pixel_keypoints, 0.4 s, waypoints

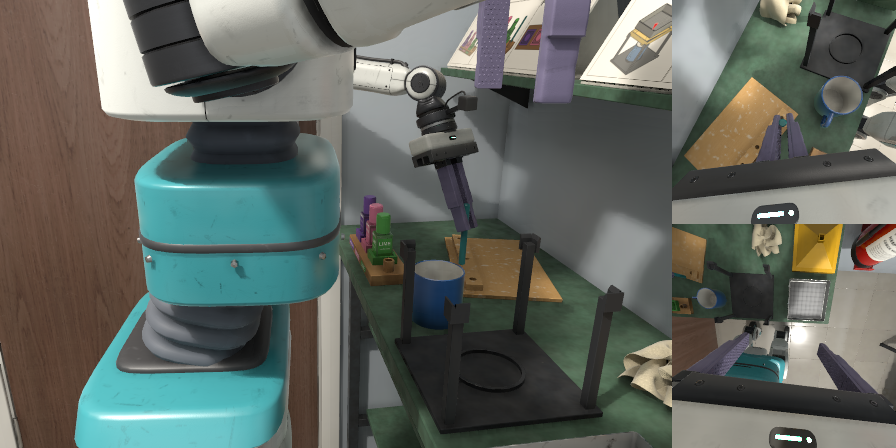R 149 -119 443, -1 95 32, 6 32 -95, 128. L 232 -1 958, 27 96 -2, -76 20 -62, 11. Base. Camera 427, 1 -95 -32

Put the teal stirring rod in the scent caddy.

R696095500 L589397505605494508611491501 B500500500
